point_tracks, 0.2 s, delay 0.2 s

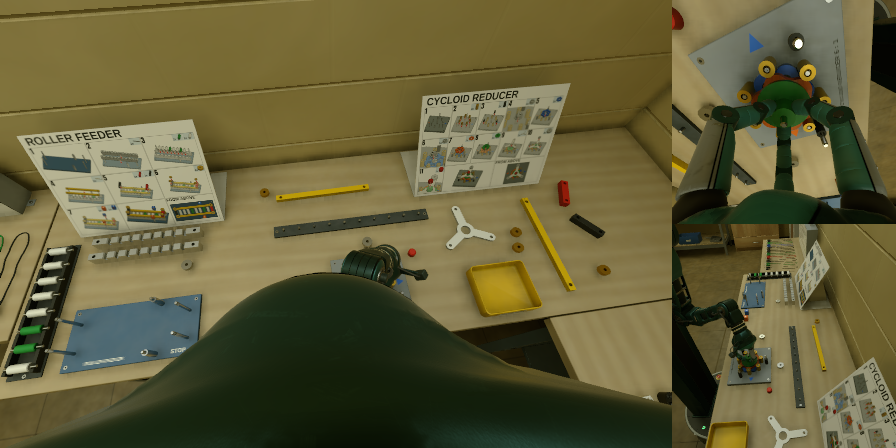R 95 149 746, 0 48 88, -68 64 -35, 21, tips 0 -19 152, 17 10 152, -16 9 152. Base. Camera 792, 0 -48 -88
0: (378.7, 264.9, 0.641)
1: (377.4, 275.8, 0.753)
2: (367.2, 287.1, 0.739)
3: (0.000, -0.019, 0.152)
4: (0.017, 0.010, 0.152)
5: (-0.016, 0.009, 0.152)
base: (0.000, 0.000, 0.000)

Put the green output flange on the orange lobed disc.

0: (378.7, 264.9, 0.640)
1: (377.5, 275.6, 0.753)
2: (367.0, 287.3, 0.739)
3: (0.000, -0.020, 0.152)
4: (0.018, 0.010, 0.152)
5: (-0.017, 0.009, 0.152)
